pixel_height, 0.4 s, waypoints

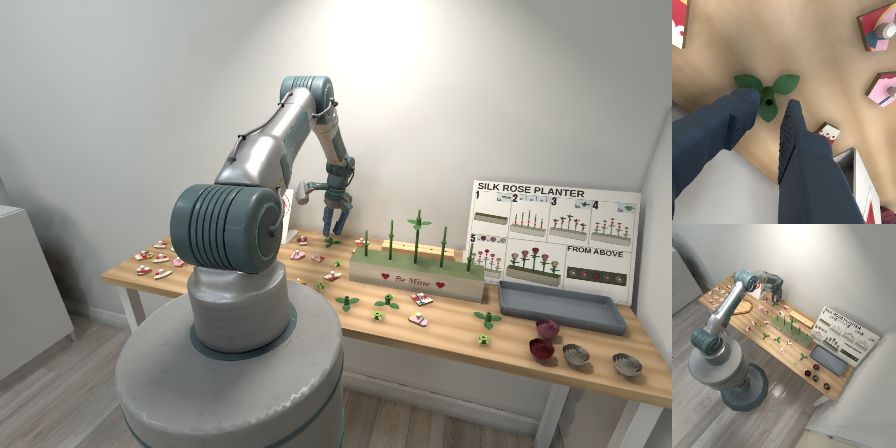R -39 552 1139, -20 98 1, -90 -18 -39, 23. Base. Camera 600, -1 41 91, 100 2 0

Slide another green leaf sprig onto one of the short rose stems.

R327237025 B500500500
